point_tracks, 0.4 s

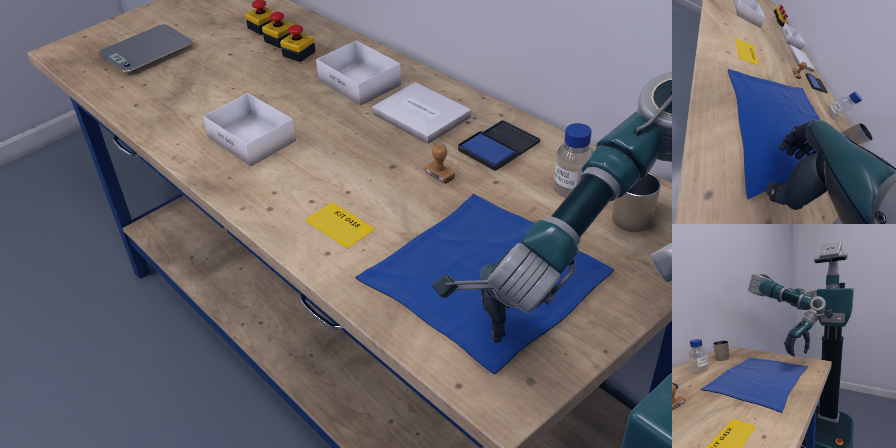R 249 149 1253, 9 75 66, 1 -66 75, 50, tips 15 14 124, 21 79 125, 4 79 125, -12 80 122, -27 82 109. Camera 1937, -10 -75 -65
0: (496.7, 263.3, 1.174)
1: (496.4, 335.0, 1.226)
2: (490.0, 301.6, 1.279)
3: (0.015, 0.014, 0.124)
4: (0.021, 0.079, 0.125)
5: (0.004, 0.079, 0.125)
6: (-0.012, 0.080, 0.122)
7: (-0.027, 0.082, 0.109)

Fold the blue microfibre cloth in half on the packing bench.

0: (496.3, 271.7, 1.186)
1: (496.0, 342.4, 1.238)
2: (489.7, 309.0, 1.291)
3: (0.015, 0.015, 0.124)
5: (0.004, 0.080, 0.125)
